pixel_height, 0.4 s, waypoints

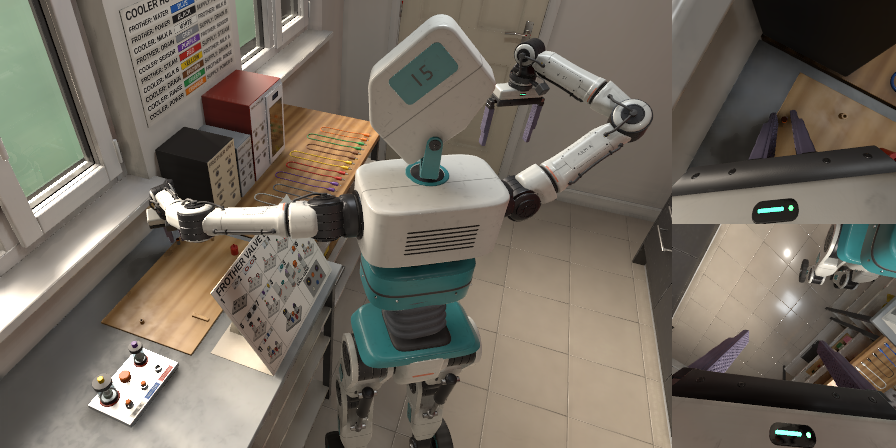R 518 739 1267, 0 100 0, -98 0 -19, 128. L -499 1117 1222, -10 94 34, 96 0 28, 24. Base. Camera 1156, 2 65 76, 100 -3 0

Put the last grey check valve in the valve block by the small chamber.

R504138418 L176236039500501500476 B500500500
